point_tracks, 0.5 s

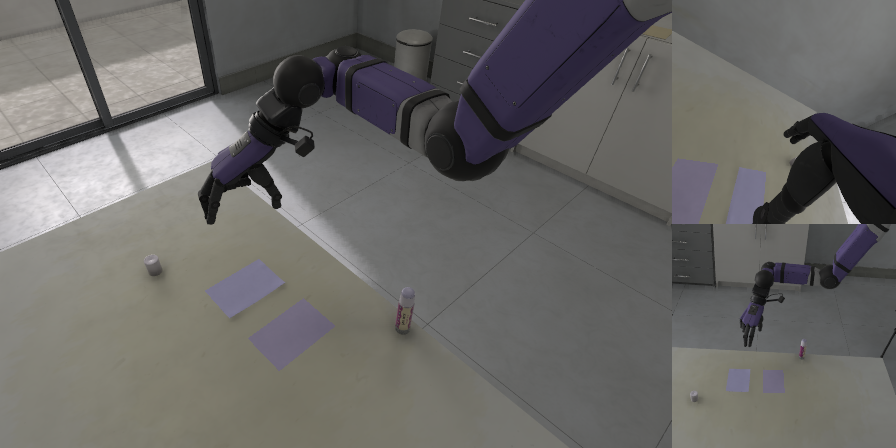R -159 -25 780, 0 74 67, -94 22 -25, 93, tips 15 -10 122, 24 103 119, 6 105 123, -9 31 78, -18 32 71. Base. Camera 771, 0 -74 -67
0: (231.5, 148.3, 0.700)
1: (274.2, 201.3, 0.794)
2: (208.3, 215.3, 0.766)
3: (0.015, -0.010, 0.122)
4: (0.024, 0.103, 0.119)
5: (0.006, 0.105, 0.123)
6: (-0.009, 0.031, 0.078)
7: (-0.018, 0.032, 0.071)
base: (0.000, 0.000, 0.000)

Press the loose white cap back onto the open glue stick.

0: (231.7, 148.4, 0.700)
1: (274.6, 201.3, 0.794)
2: (208.7, 215.3, 0.767)
5: (0.005, 0.105, 0.123)
base: (0.037, 0.016, -0.028)
